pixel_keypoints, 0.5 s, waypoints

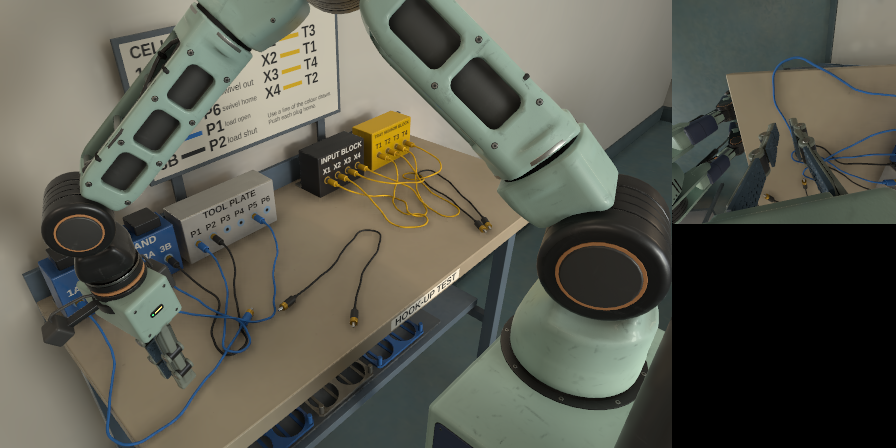R -221 197 701, 14 74 66, -83 -28 48, 21. Base. Camera 620, -4 -83 -55

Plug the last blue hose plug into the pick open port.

R348570586385657583363645575 B500500500
